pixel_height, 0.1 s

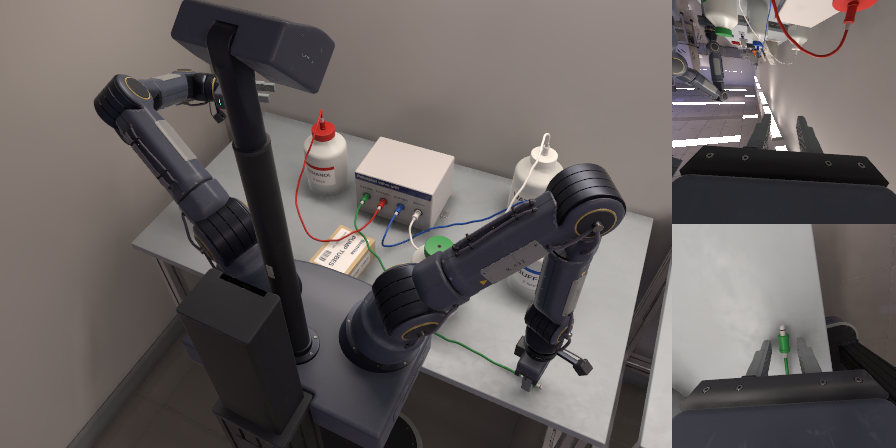R 347 1153 582, 3 100 -2, -62 0 -78, 36. L -227 787 1189, 98 2 -22, 22 0 98, 36. Base. Camera 1176, -5 73 68, 100 7 0

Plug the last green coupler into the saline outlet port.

R530379015500499500500 L267092389 B500500500
